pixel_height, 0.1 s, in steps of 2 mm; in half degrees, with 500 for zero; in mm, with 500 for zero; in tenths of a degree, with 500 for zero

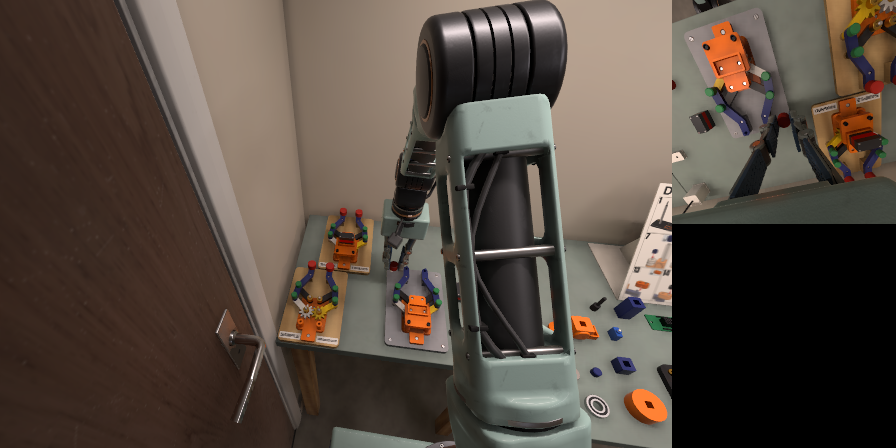R 147 653 486, -1 100 -1, -99 -1 14, 21. Base. Camera 1536, 0 73 69, 100 0 0

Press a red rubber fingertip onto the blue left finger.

R403258441501500499492 B500500500
